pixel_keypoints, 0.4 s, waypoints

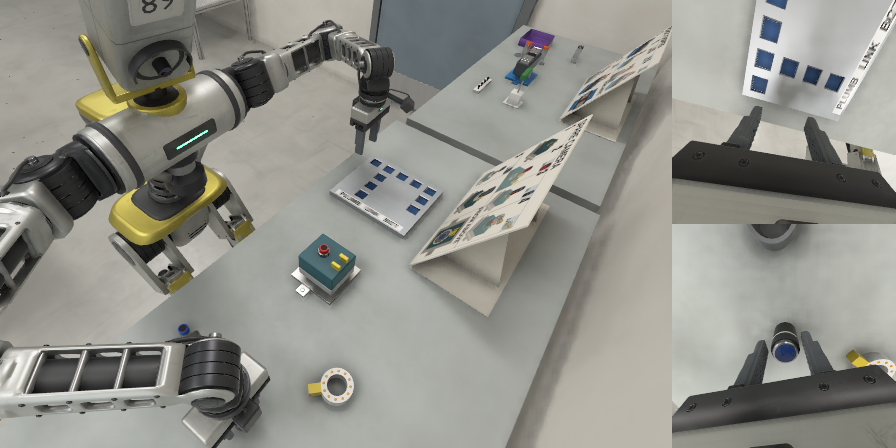R -151 302 554, -5 65 76, 57 -60 56, 46. L 79 -211 915, -5 65 76, -57 61 -55, 58. Base. Camera 665, 5 -64 -76

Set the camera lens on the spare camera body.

R391754509389814509418757508 L535315500521389500537367500 B499500500
